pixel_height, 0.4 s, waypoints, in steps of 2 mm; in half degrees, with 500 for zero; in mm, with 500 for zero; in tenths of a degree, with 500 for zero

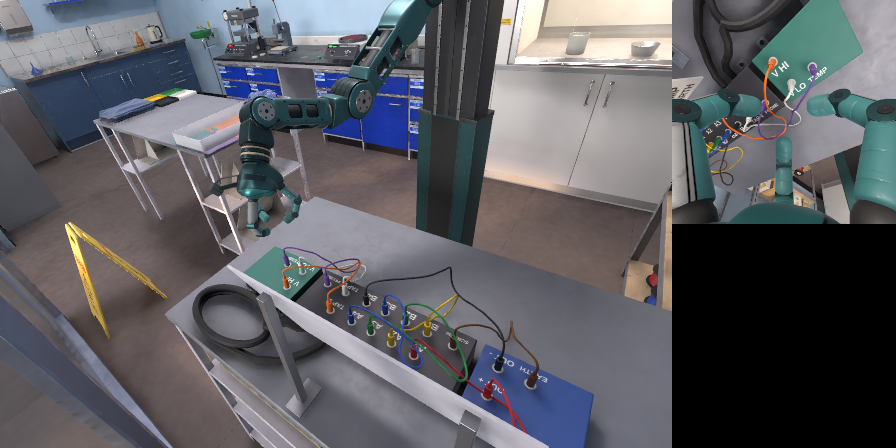R -200 457 621, 5 100 -6, 31 4 95, 50, tips 0 -33 140, 29 17 141, -29 17 140. Base. Camera 1503, -7 60 79, 99 12 0

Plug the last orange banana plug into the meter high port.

R276198533499494499555t500471512i525515512m474515512
